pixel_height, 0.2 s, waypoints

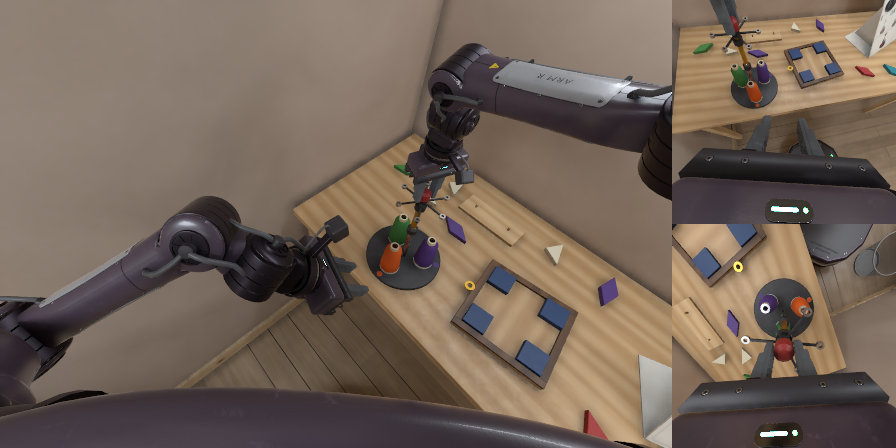R 200 540 454, 0 100 0, -94 0 -33, 28. L 32 498 229, 60 75 27, 40 0 -91, 37. Base. Camera 830, 0 82 57, 100 0 0

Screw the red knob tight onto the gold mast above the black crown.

R424193291499553500472 L353278332500500500500 B500500500
